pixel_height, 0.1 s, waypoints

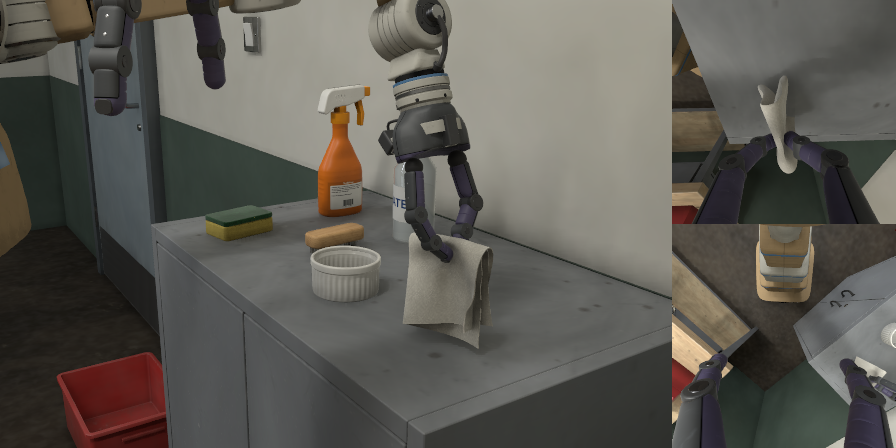R -108 41 473, 0 100 0, 23 0 97, 126, tips 0 -74 146, 0 74 147. L 121 238 722, 19 95 -25, 83 -2 55, 1, tips 0 7 147, 0 -10 147. Camera 349, 0 28 96, 100 0 0

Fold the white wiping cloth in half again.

R169077307500500500500 L431258099499500499499t500491496i500512495
